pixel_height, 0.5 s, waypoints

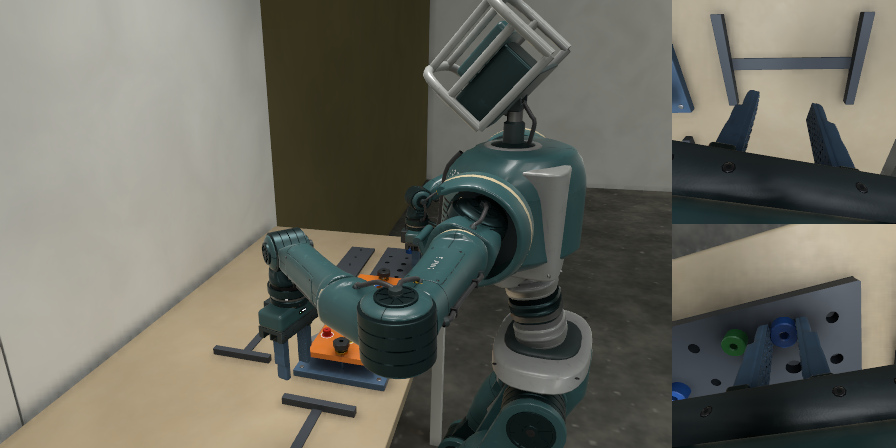R 212 665 1473, 0 100 -1, -34 -1 -94, 24. L -89 533 804, 0 100 1, -54 0 -84, 47. Base. Camera 699, -1 34 94, 100 4 0

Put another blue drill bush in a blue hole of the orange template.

R415253084500500500487 L294362167499501500500 B500500500
